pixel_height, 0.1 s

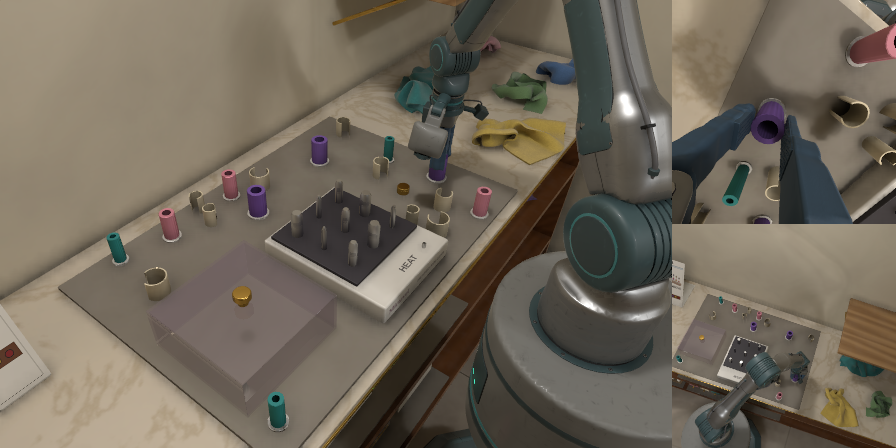R 234 663 993, 1 100 0, -39 1 -92, 37. Camera 727, 1 65 76, 100 -1 0

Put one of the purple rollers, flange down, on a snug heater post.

R436157080500500500463
